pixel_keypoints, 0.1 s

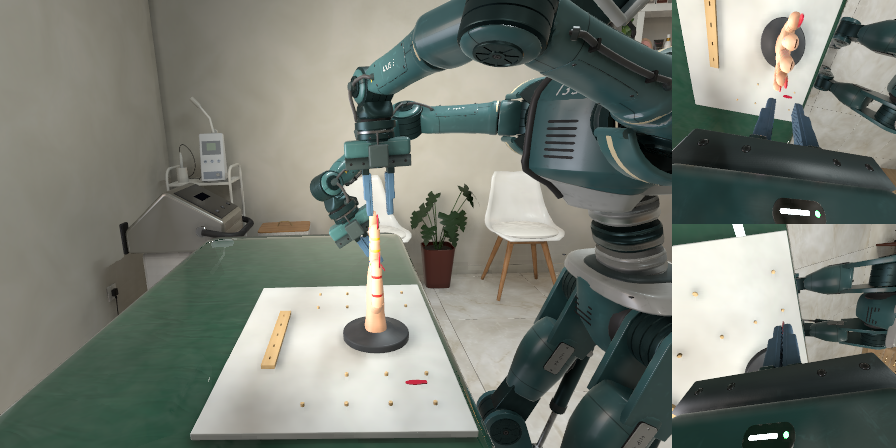R 96 82 1004, 57 81 17, 82 -54 -16, 1. L 78 -29 756, 8 97 23, 100 -7 -3, 24. Base. Camera 452, -4 -97 -24

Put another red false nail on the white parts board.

R508522521538579518542573519 L539370529552468529528470528 B500500500
